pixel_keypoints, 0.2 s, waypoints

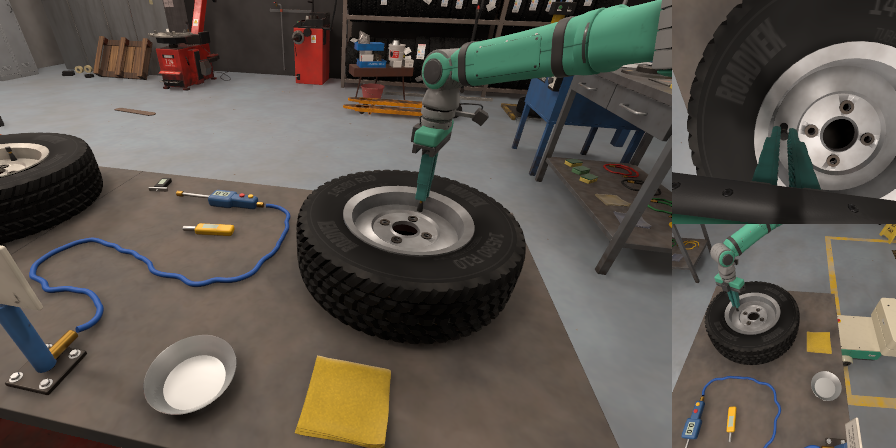R 208 -73 824, -3 84 55, -51 46 -73, 11. Camera 535, 2 -83 -55

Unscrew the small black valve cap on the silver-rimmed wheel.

R594381499585450495586456503
